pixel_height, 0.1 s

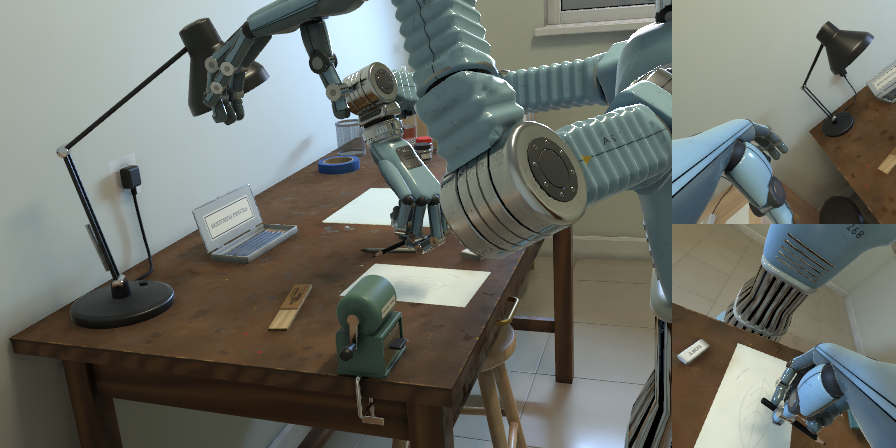R 84 400 1200, -33 89 31, 61 45 -66, 2, tips 14 75 127, 24 92 125, 7 95 125, -10 62 89, -14 64 75. L -69 126 867, 0 100 0, 92 0 -39, 108, tips 16 -23 126, 25 -155 127, 7 -155 127, -11 -156 122, -28 -156 103. Camera 483, -3 29 96, 100 10 0

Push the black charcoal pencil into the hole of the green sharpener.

R414240086503486504498t500505499i500499499m500496498r500500500l500500500 L284107357
